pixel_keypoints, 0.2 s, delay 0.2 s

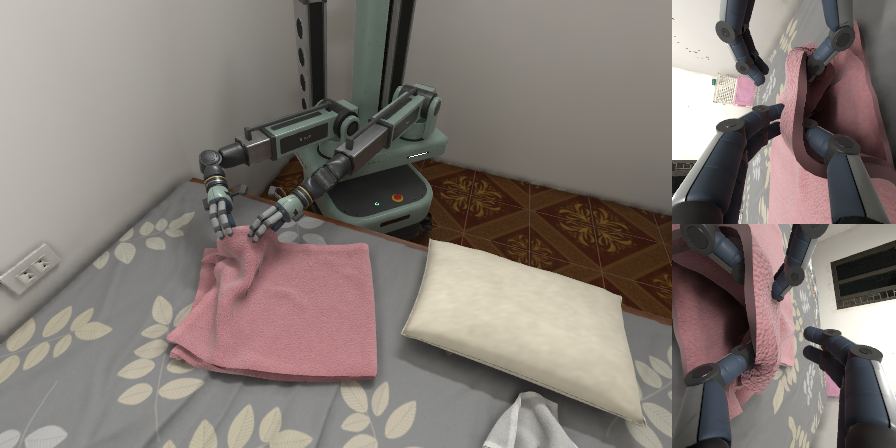R -280 32 880, 35 86 -38, -10 -37 -92, 42, tips 0 -30 145, 12 29 146, -12 29 146. L -211 32 884, -72 64 -27, 1 39 92, 1, tips 0 12 146, 12 -5 147, -12 -7 148. Camera 775, 1 -69 -73

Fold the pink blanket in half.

R383458507396519503389508512t500503500i500497500m500497500 L454474500421517496419515504t500469481i500521488m500526486
